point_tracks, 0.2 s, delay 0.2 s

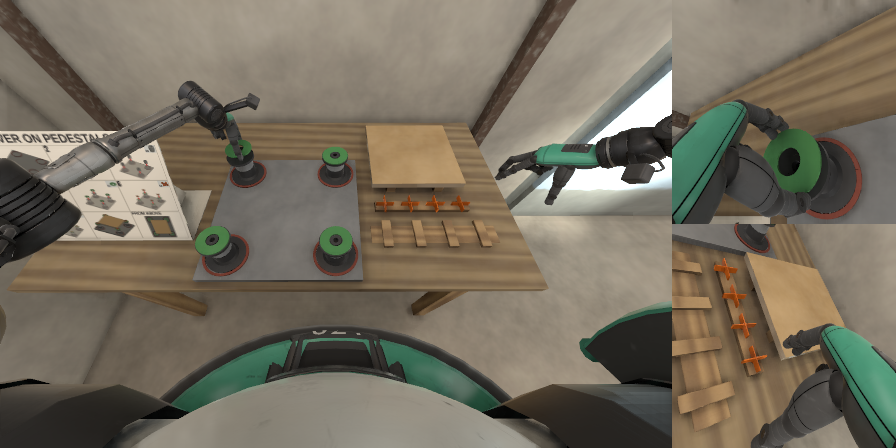R 465 -91 552, 0 53 85, -71 -60 37, 96, tips 15 -12 123, 24 106 124, 6 106 126, -10 40 66, -21 39 59. L -299 -235 683, 0 53 85, 34 80 -50, 73, tips 16 -5 125, 24 -95 127, 6 -92 125, -10 -43 56, -22 -42 51. Base. Head 0 55. Camera 577, 0 -53 -85
0: (566.6, 146.2, 0.450)
1: (548.6, 199.3, 0.531)
2: (500.6, 173.7, 0.574)
3: (0.015, -0.012, 0.123)
4: (0.024, 0.106, 0.124)
5: (0.006, 0.106, 0.126)
6: (-0.010, 0.040, 0.066)
7: (-0.021, 0.039, 0.059)
10: (219.7, 108.0, 0.582)
11: (238.7, 155.9, 0.660)
12: (235.1, 136.6, 0.707)
13: (0.016, -0.005, 0.125)
14: (0.024, -0.095, 0.127)
15: (0.006, -0.092, 0.125)
16: (-0.010, -0.043, 0.056)
17: (-0.022, -0.042, 0.051)
base: (0.000, 0.000, 0.000)
head: (0.000, 0.959)

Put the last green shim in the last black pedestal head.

0: (566.7, 146.2, 0.450)
1: (548.7, 199.3, 0.530)
2: (500.7, 173.7, 0.574)
5: (0.006, 0.107, 0.126)
6: (-0.010, 0.040, 0.065)
10: (221.9, 113.1, 0.593)
11: (239.9, 158.0, 0.675)
12: (236.9, 141.7, 0.714)
13: (0.015, -0.017, 0.125)
14: (0.024, -0.094, 0.127)
15: (0.006, -0.082, 0.125)
16: (-0.010, -0.043, 0.055)
17: (-0.021, -0.042, 0.051)
